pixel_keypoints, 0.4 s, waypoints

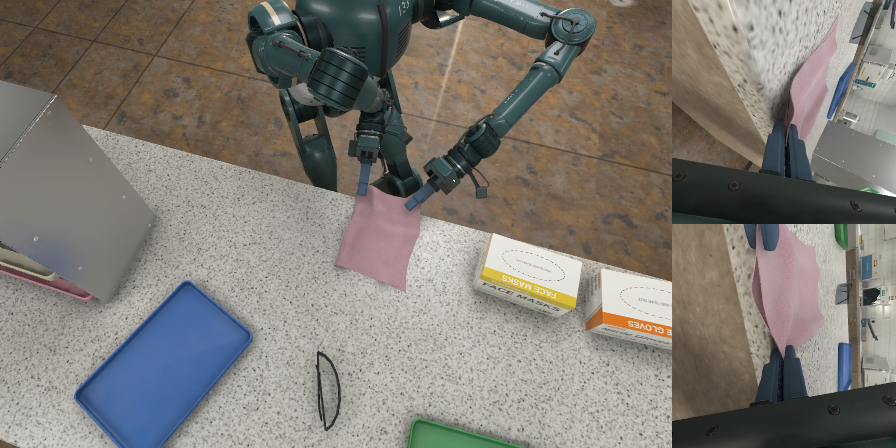R 62 -78 1013, -13 99 5, -8 4 -100, 3. L 174 -43 996, -71 67 21, -41 -15 -90, 2. Camera 891, -1 -45 -89

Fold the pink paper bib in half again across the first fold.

R532365463525443475525444468 L614409462574465475576466468
